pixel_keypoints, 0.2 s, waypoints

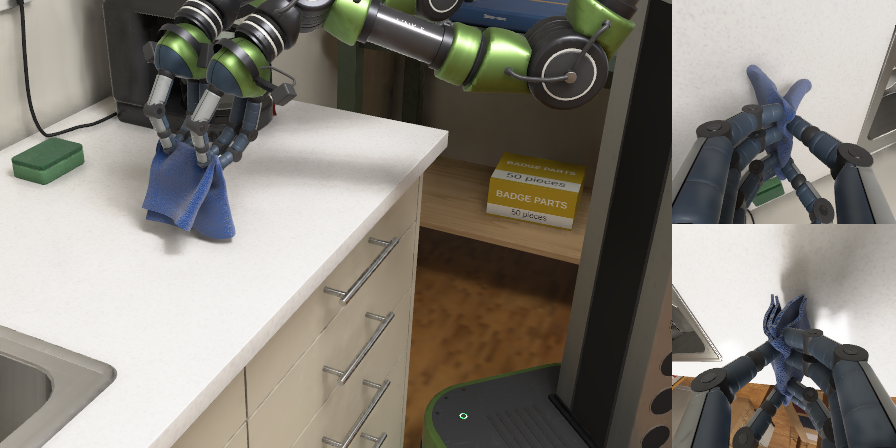R -211 -108 1144, -14 98 14, 59 -4 81, 1, tips 0 -12 144, 12 7 145, -12 6 146. L -159 -88 1106, -35 89 29, -59 3 -81, 1, tips 0 11 145, 12 -9 145, -12 -6 147. Camera 596, 2 -87 -49

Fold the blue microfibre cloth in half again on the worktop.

R373243530358374529367375526t500524486i500482491m500479489 L427268530394395530403395526t500473484i500519491m500523488
